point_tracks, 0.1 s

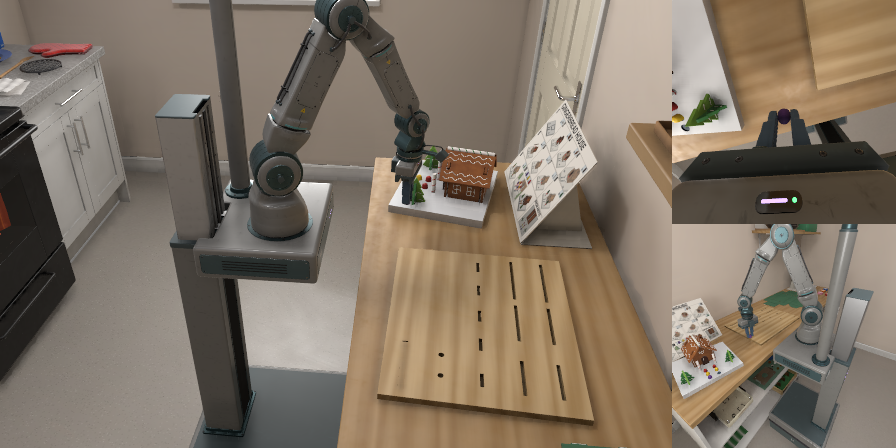R 194 -73 1666, 1 84 55, -34 52 -79, 17. Base. Camera 984, -1 -84 -55
0: (408.6, 156.8, 1.601)
1: (407.9, 193.1, 1.681)
2: (404.5, 199.7, 1.652)
base: (0.000, 0.000, 0.000)

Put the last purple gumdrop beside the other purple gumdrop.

0: (405.7, 145.9, 1.644)
1: (405.0, 181.8, 1.724)
2: (401.8, 187.7, 1.696)
